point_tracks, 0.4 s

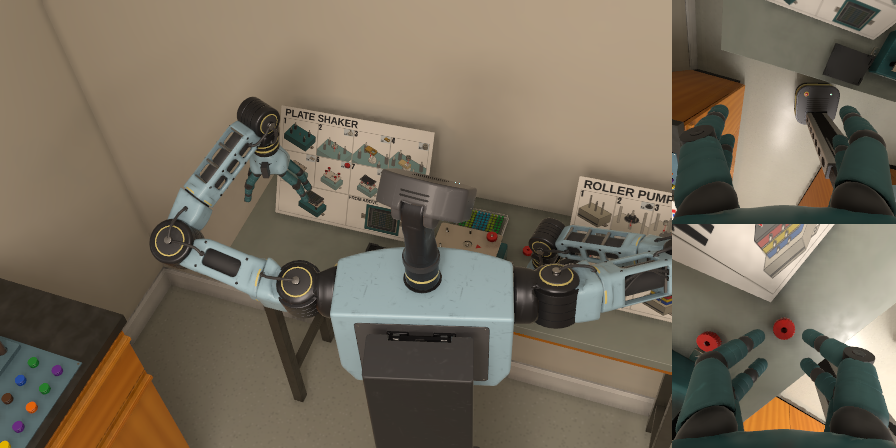R 484 176 1911, 12 66 74, 34 68 -65, 38, tips 19 -27 131, 19 27 131, -19 27 131, -19 -27 131. L -131 -73 1819, 12 66 75, 99 1 -17, 112, tips 19 66 131, 19 -66 131, -19 -66 131, -19 66 131. Base. Camera 1638, -12 -65 -75
0: (544.2, 266.2, 1.822)
1: (534.6, 288.6, 1.930)
2: (547.0, 306.8, 1.892)
3: (0.019, -0.027, 0.131)
4: (0.019, 0.027, 0.131)
5: (-0.019, 0.027, 0.131)
6: (-0.019, -0.027, 0.131)
10: (266.6, 151.7, 1.729)
11: (305.3, 190.4, 1.807)
12: (248.1, 190.2, 1.830)
13: (0.019, 0.066, 0.131)
14: (0.019, -0.066, 0.131)
15: (-0.019, -0.066, 0.131)
16: (-0.019, 0.066, 0.131)
base: (0.000, 0.000, 0.000)

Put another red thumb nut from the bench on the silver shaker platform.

0: (543.7, 271.5, 1.837)
1: (534.2, 293.5, 1.945)
2: (546.5, 311.5, 1.907)
10: (266.6, 151.6, 1.729)
11: (305.4, 190.4, 1.807)
12: (248.2, 190.2, 1.830)
